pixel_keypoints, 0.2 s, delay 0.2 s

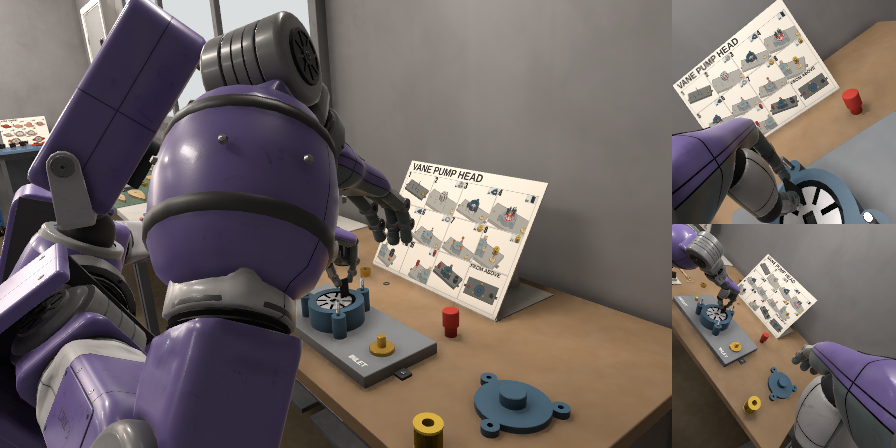R 10 43 510, 7 95 29, 59 -27 76, 96, tips 16 -32 111, 21 125 112, 4 125 113, -13 126 109. L 15 111 1015, 10 94 33, -80 27 -54, 6, tips 16 -32 124, 16 -61 125, 6 -45 62, -10 -43 56. Base. Camera 517, -7 -95 -30

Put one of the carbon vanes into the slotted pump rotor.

R500388500t500500500i500500499m500501500 L501503504503588506510584502t501487496i502513496m500500501r500500500
